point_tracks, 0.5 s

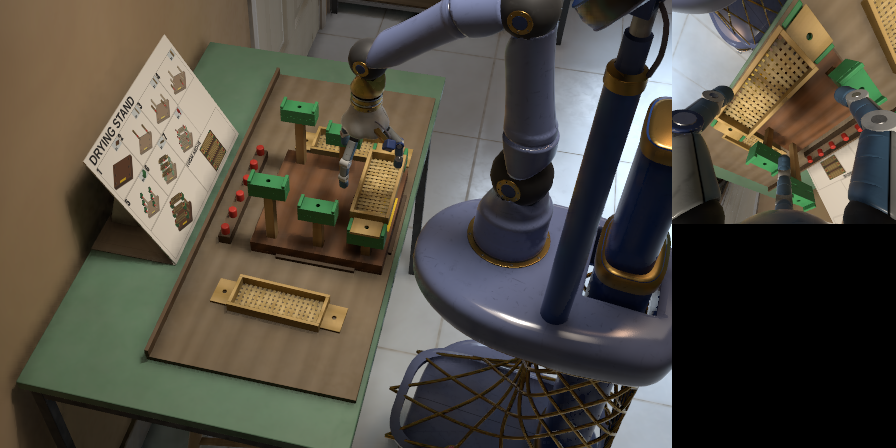R 53 -126 1764, -2 67 74, -100 -4 0, 122, tips 0 -69 147, 60 35 147, -60 35 147. Base. Camera 1420, 0 -68 -74
0: (364.5, 113.8, 1.675)
1: (397.3, 161.2, 1.763)
2: (325.9, 158.6, 1.764)
3: (0.000, -0.069, 0.147)
4: (0.060, 0.035, 0.147)
5: (-0.060, 0.035, 0.147)
base: (0.000, 0.000, 0.000)

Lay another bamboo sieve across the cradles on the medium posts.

0: (331.7, 131.5, 1.597)
1: (366.0, 170.6, 1.702)
2: (294.9, 186.8, 1.670)
4: (0.060, 0.036, 0.147)
